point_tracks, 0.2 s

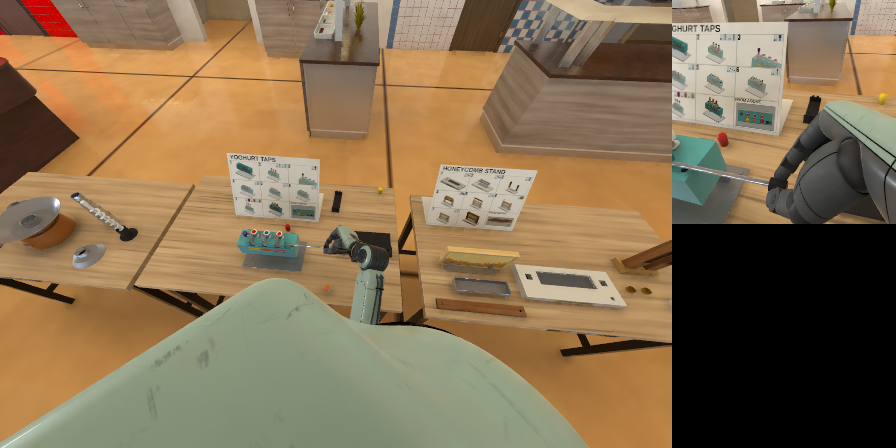R -31 86 851, -60 41 69, 14 -79 60, 2, tips 20 40 148, 22 69 150, 9 54 76, -14 51 67. Base. Head 53 55. Camera 902, 0 -57 -82
0: (346.7, 233.6, 0.768)
1: (326.3, 248.1, 0.844)
2: (327.2, 243.1, 0.858)
3: (0.020, 0.040, 0.148)
4: (0.022, 0.069, 0.150)
5: (0.009, 0.054, 0.076)
6: (-0.014, 0.051, 0.067)
base: (0.000, 0.000, 0.000)
head: (0.926, 0.960)

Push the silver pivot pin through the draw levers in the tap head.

0: (345.3, 233.3, 0.769)
1: (325.0, 247.6, 0.846)
2: (325.9, 243.1, 0.858)
3: (0.024, 0.059, 0.142)
4: (0.025, 0.050, 0.143)
5: (0.008, 0.054, 0.076)
base: (0.000, 0.000, 0.001)
head: (0.924, 0.960)
